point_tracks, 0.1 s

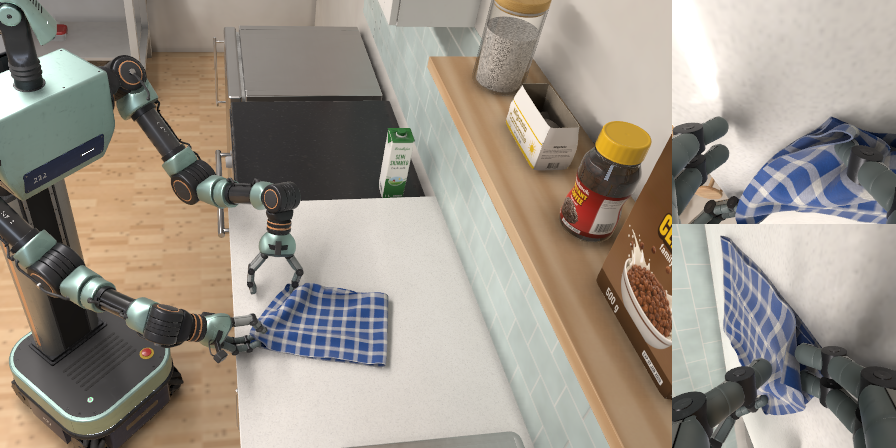R -181 255 1531, 76 20 62, -54 72 43, 17, tips 0 -18 145, 12 16 146, -12 16 147. L -155 159 1665, -10 95 29, 99 6 15, 81, tips 0 48 146, 12 -50 147, -12 -50 147. Camera 2194, 9 -73 -68
0: (210.6, 328.8, 1.456)
1: (260.1, 328.8, 1.523)
2: (252.2, 339.3, 1.539)
3: (0.000, -0.018, 0.145)
4: (0.012, 0.016, 0.146)
5: (-0.012, 0.016, 0.147)
10: (276.7, 241.2, 1.630)
11: (293.0, 287.5, 1.672)
12: (252.7, 285.5, 1.658)
13: (0.000, 0.048, 0.146)
14: (0.012, -0.050, 0.147)
15: (-0.012, -0.050, 0.147)

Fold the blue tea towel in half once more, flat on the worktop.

0: (208.3, 329.3, 1.455)
1: (258.0, 329.3, 1.522)
2: (250.1, 339.8, 1.537)
3: (0.000, -0.018, 0.146)
4: (0.012, 0.017, 0.146)
5: (-0.012, 0.017, 0.146)
10: (277.0, 241.6, 1.631)
11: (293.7, 288.0, 1.673)
12: (252.2, 285.8, 1.658)
13: (0.000, 0.050, 0.146)
15: (-0.012, -0.051, 0.147)
